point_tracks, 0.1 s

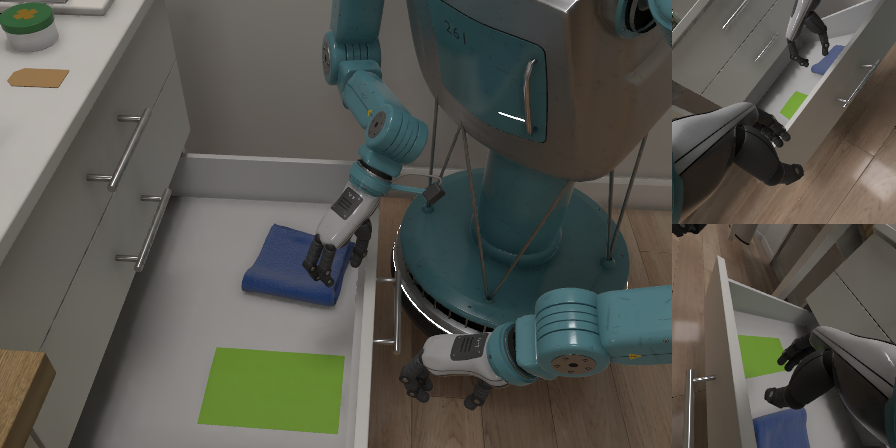R 8 68 1014, -2 72 69, -79 42 -45, 40, tips 15 19 124, 21 74 125, 4 74 125. L 138 209 825, 1 71 71, 94 24 -25, 41, tips 15 -19 124, 21 -74 125, 4 -75 125. Camera 1227, -1 -71 -71
0: (342.4, 209.6, 0.930)
1: (355.6, 258.8, 1.027)
2: (324.7, 276.7, 1.000)
3: (0.015, 0.019, 0.124)
4: (0.021, 0.074, 0.125)
5: (0.004, 0.074, 0.125)
10: (458.7, 335.2, 0.740)
11: (471.4, 400.0, 0.817)
12: (423.1, 385.4, 0.832)
13: (0.015, -0.019, 0.124)
14: (0.021, -0.074, 0.125)
15: (0.004, -0.075, 0.125)

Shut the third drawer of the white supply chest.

0: (367.4, 221.0, 0.916)
1: (376.5, 269.0, 1.014)
2: (349.5, 290.7, 0.982)
5: (0.004, 0.075, 0.126)
10: (458.7, 335.1, 0.740)
11: (471.5, 400.1, 0.817)
12: (423.0, 385.3, 0.832)
15: (0.005, -0.075, 0.125)
